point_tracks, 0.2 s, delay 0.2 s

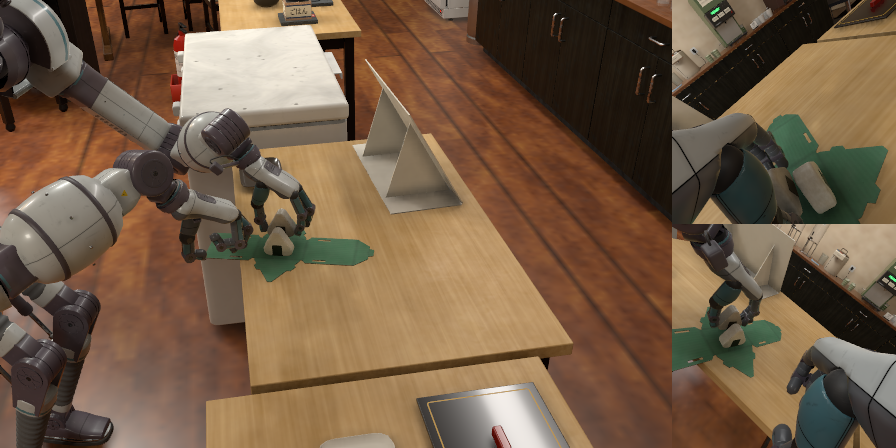R -232 64 1404, 3 85 52, 92 -22 31, 26, tips 24 26 133, 25 91 135, 8 54 93. L -127 4 1651, 2 85 53, -99 -5 12, 61, tips 21 -17 153, 29 -98 154, 6 -100 154. Base. Camera 1674, -3 -85 -52
0: (210.7, 202.9, 1.341)
1: (206.3, 258.2, 1.396)
2: (229.2, 252.7, 1.411)
3: (0.024, 0.026, 0.133)
4: (0.025, 0.091, 0.135)
5: (0.008, 0.054, 0.093)
10: (277.2, 179.3, 1.588)
11: (263.4, 223.8, 1.656)
12: (297.6, 225.7, 1.646)
13: (0.021, -0.017, 0.153)
14: (0.029, -0.098, 0.154)
15: (0.006, -0.100, 0.154)
base: (0.000, 0.000, 0.000)

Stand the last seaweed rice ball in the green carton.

0: (210.7, 202.9, 1.341)
1: (206.3, 258.2, 1.397)
2: (229.1, 252.7, 1.411)
10: (276.9, 180.6, 1.589)
11: (266.4, 225.4, 1.656)
12: (294.3, 226.8, 1.648)
13: (0.022, -0.029, 0.152)
14: (0.029, -0.090, 0.154)
15: (0.006, -0.097, 0.153)
